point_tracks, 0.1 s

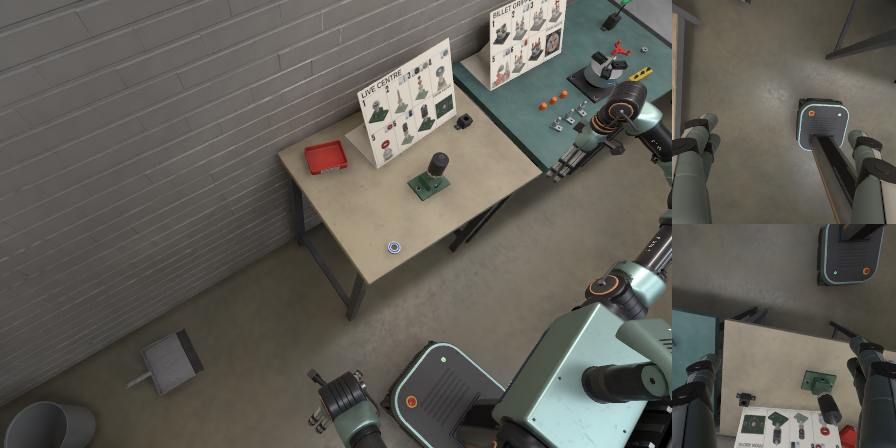R 654 -183 1123, -4 42 91, -67 66 -33, 126, tips 0 -75 146, 12 74 147, -12 74 147. L 3 411 930, -4 42 91, 67 -66 33, 126, tips 0 75 145, 12 -74 147, -12 -74 147. Base. Camera 1248, 4 -41 -91
0: (593.0, 131.8, 1.014)
1: (578.5, 143.0, 1.148)
2: (553.6, 174.4, 1.099)
3: (0.000, -0.075, 0.146)
4: (0.012, 0.074, 0.147)
5: (-0.012, 0.074, 0.147)
10: (338.8, 397.8, 0.821)
11: (356.8, 374.1, 0.954)
12: (314.7, 424.4, 0.906)
13: (0.000, 0.075, 0.145)
14: (0.012, -0.074, 0.147)
15: (-0.012, -0.074, 0.147)
base: (0.000, 0.000, 0.000)

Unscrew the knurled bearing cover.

0: (592.3, 132.1, 1.013)
1: (578.0, 143.2, 1.146)
2: (552.9, 174.7, 1.098)
10: (337.3, 398.4, 0.822)
11: (355.7, 374.5, 0.955)
12: (313.6, 424.9, 0.907)
base: (0.017, 0.021, -0.021)
